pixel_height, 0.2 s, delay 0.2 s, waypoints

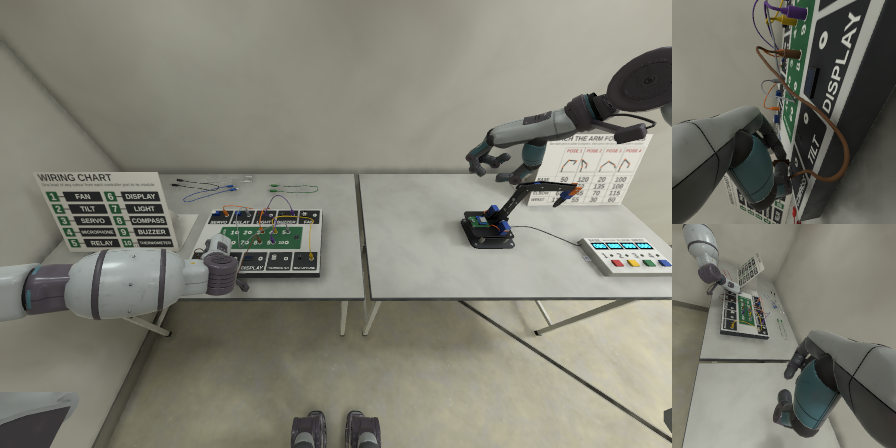R 370 350 429, 0 100 0, -82 0 57, 9, tips 24 37 133, 26 79 136, 9 54 93. L -453 674 410, -79 60 13, -9 10 -99, 0, tips 22 -43 133, 27 -68 136, 8 -56 79. Base. Head 0 51. Camera 740, 0 78 63, 100 0 0

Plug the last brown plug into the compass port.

R488176390t500500500i500500500m500500499 L204253074499500500501t503488495i502510495m500501501 B500499500 E500499
